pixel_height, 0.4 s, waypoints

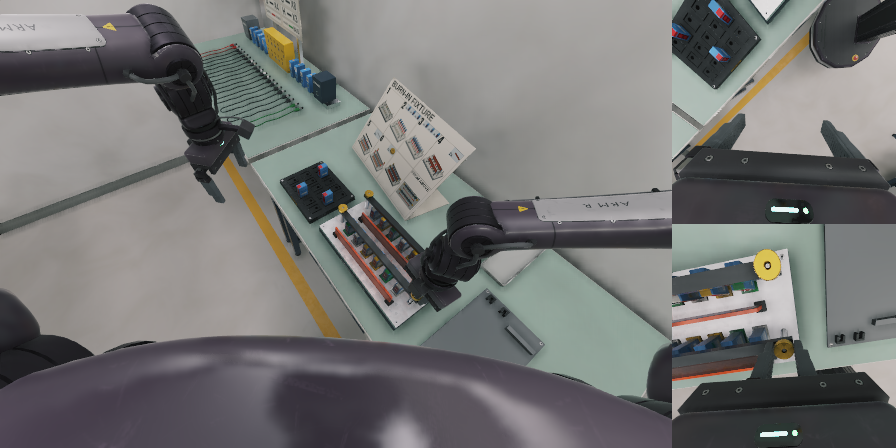R 201 584 172, 0 100 0, 49 0 -87, 27. L -251 422 400, 1 100 -1, -23 0 -97, 110. Base. Camera 696, 0 84 54, 100 0 0

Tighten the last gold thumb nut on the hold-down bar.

R417293111500579500498 L230178273 B500500500
